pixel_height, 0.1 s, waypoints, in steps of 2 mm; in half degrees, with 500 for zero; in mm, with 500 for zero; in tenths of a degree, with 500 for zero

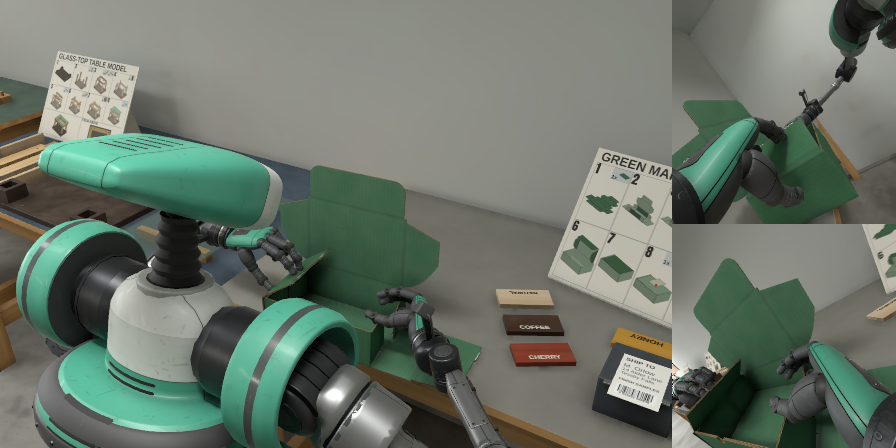R 65 747 1042, -79 23 57, 55 -14 82, 33, tips 15 23 125, 24 71 126, 6 71 125, -10 40 66, -21 39 60. L -124 733 1126, 61 71 -35, -62 70 35, 77, tips 15 -2 124, 24 -92 125, 6 -96 126, -10 -40 66, -22 -39 60. Base. Camera 1629, -1 48 88, 100 2 0

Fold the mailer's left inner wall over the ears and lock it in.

R377308438500500500504t491496499i500499500m501500500r501500500l500500500 L285286438514500526482t500490500i500509500m500513500r500500500l500500500 B500500500
